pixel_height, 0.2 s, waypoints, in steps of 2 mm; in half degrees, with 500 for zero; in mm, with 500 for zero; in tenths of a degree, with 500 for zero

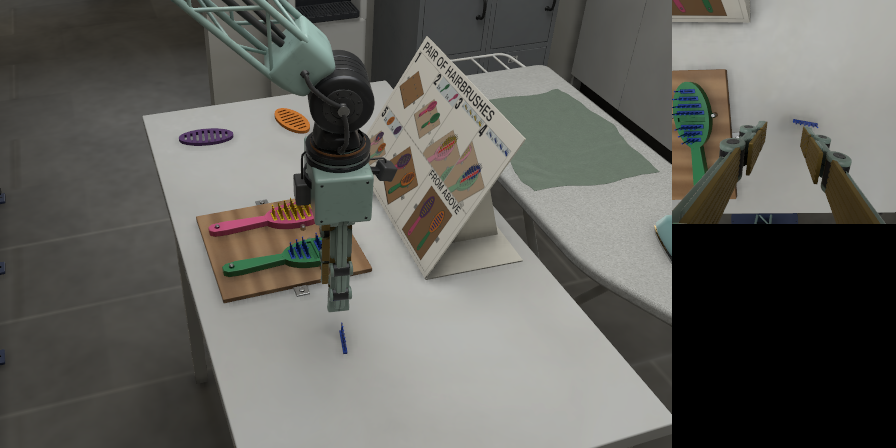R 8 807 917, -1 100 1, 16 2 -99, 54. Base. Camera 1779, 1 60 80, 100 -1 0

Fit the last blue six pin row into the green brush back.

R337305477498503500500 B500500500
